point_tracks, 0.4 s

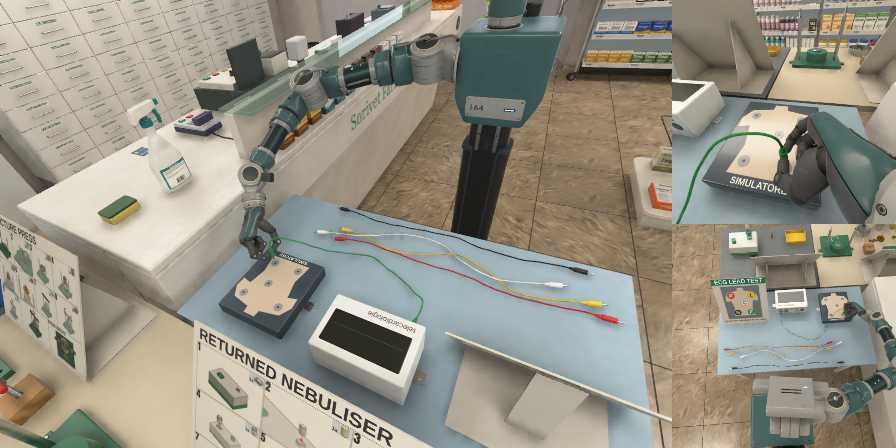R -166 83 853, 60 78 21, -57 59 -57, 1, tips 17 36 106, 18 58 107, 6 45 62, -10 43 56, -22 42 51. Base. Camera 669, -12 -75 -66
0: (242.7, 219.2, 0.828)
1: (275.0, 251.9, 0.858)
2: (269.7, 256.9, 0.847)
3: (0.017, 0.036, 0.106)
4: (0.018, 0.058, 0.107)
5: (0.006, 0.045, 0.062)
6: (-0.010, 0.043, 0.056)
7: (-0.022, 0.042, 0.051)
base: (0.000, 0.000, 0.000)

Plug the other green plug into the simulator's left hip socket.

0: (243.0, 220.4, 0.832)
1: (275.4, 252.8, 0.861)
2: (270.2, 257.7, 0.850)
3: (0.018, 0.044, 0.103)
4: (0.019, 0.050, 0.103)
7: (-0.021, 0.041, 0.051)
